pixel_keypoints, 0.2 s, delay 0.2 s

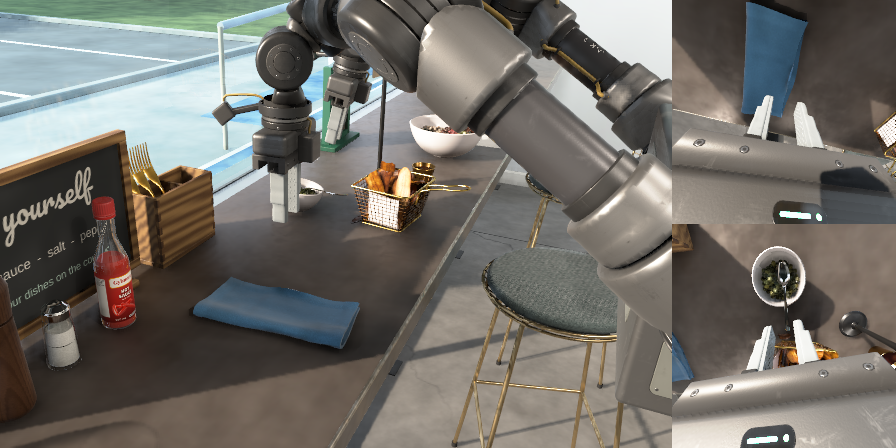R -4 -172 1171, -23 86 45, 27 -39 88, 26. L -70 -22 858, -3 91 41, 33 -38 86, 30. Camera 494, 3 -91 -42

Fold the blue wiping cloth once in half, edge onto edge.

done
